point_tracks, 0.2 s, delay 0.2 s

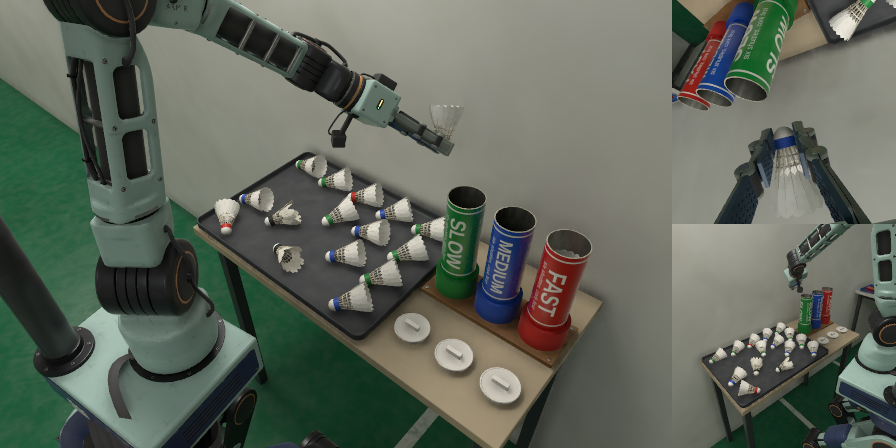R 184 -146 949, 83 40 38, -30 -25 92, 25. Camera 845, -6 -75 -66
0: (383.5, 111.3, 0.903)
1: (442.0, 144.2, 0.929)
2: (430.2, 141.6, 0.970)

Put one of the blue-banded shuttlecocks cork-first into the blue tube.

0: (398.0, 118.1, 0.891)
1: (458.5, 152.3, 0.905)
2: (451.4, 146.1, 0.942)
